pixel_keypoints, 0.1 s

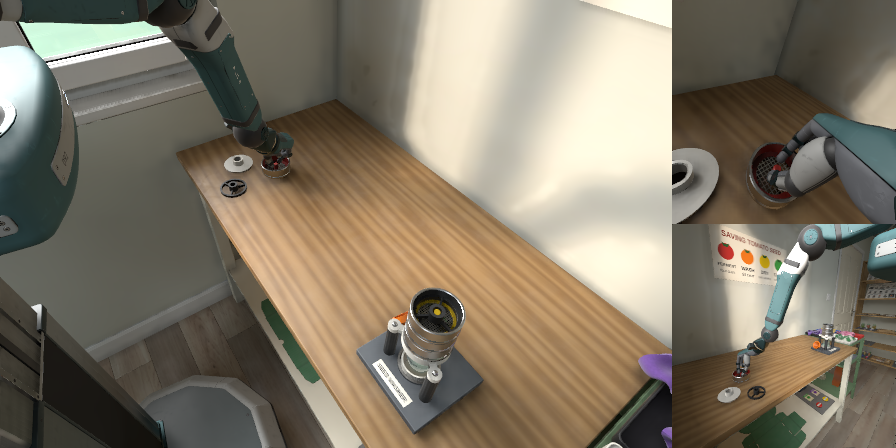R -169 -176 1113, -23 49 84, 71 -51 49, 6, tips 15 31 124, 16 61 125, 7 43 73. Camera 718, 0 -69 -72

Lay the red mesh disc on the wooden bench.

R445364502435412500444404504t500498501i500502501m499500501
